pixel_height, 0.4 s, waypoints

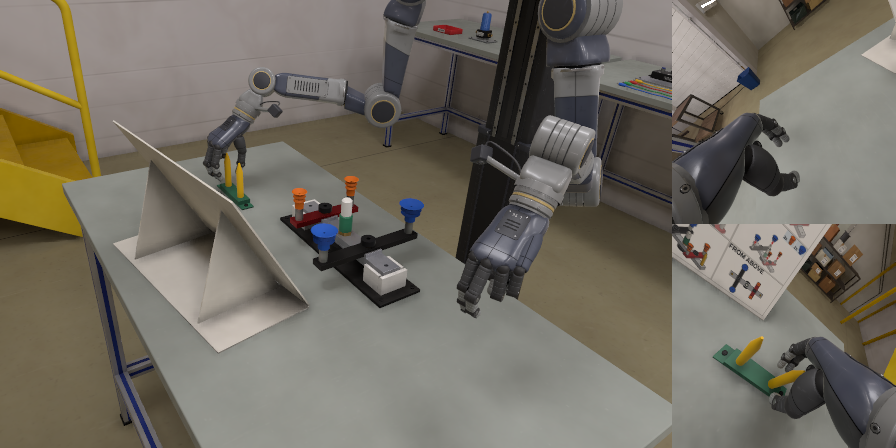R -242 582 1252, 0 100 0, -79 0 -62, 39, tips 15 19 124, 24 73 125, 6 74 126, -10 40 66, -21 39 59. L 232 471 629, 0 100 0, 68 0 73, 47, tips 15 -16 124, 23 -78 125, 7 -78 125, -10 -40 66, -22 -39 60. Base. Camera 635, 2 50 87, 100 -5 0

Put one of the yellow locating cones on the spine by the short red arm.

R228172051500500500491t500505500i500495500m500495500r500500500l499500500 L482296164500500500501t500501500r500500500l500500500 B500500500
